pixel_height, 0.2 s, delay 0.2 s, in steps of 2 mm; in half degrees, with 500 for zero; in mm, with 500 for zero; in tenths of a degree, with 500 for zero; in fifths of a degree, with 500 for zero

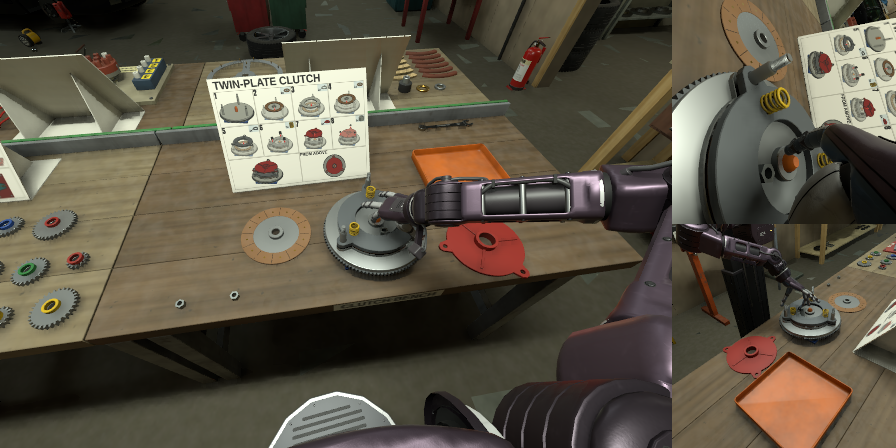R 133 492 373, 25 95 21, -78 6 62, 81, tips 13 -19 100, 20 92 103, 4 129 86, -11 54 103, -32 103 71. Base. Head -13 52. Camera 1437, 0 79 62, 100 0 0

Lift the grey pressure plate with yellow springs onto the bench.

R393230466t500500500i502518489r500494499l500501499 B500500500
